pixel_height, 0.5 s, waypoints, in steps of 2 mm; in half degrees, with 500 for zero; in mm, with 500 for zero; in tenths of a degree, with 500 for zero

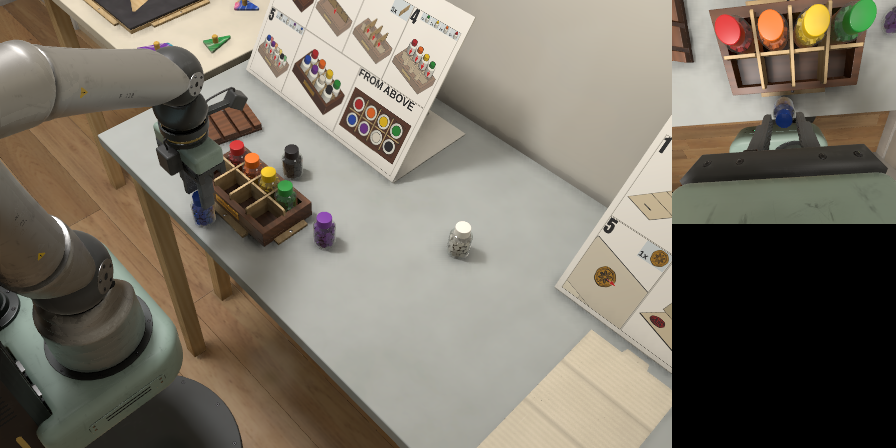R -206 759 702, 0 100 0, 68 0 -73, 33. Base. Camera 1624, 1 76 64, 100 -1 0

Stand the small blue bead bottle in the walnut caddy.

R198193431500500500467 B500500500
